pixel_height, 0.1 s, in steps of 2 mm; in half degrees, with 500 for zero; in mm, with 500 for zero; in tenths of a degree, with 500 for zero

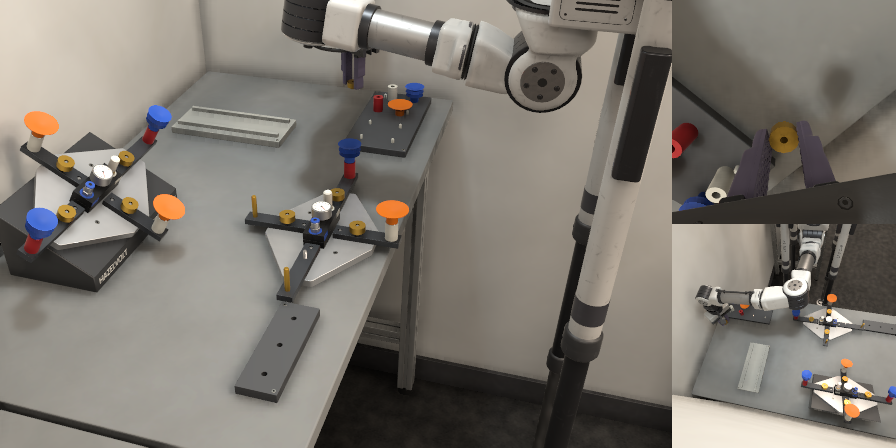R 31 668 1534, 0 100 0, -65 0 76, 25. Base. Camera 1573, 0 56 83, 100 1 0

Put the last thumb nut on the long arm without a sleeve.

R348078463499461499475 B500500500
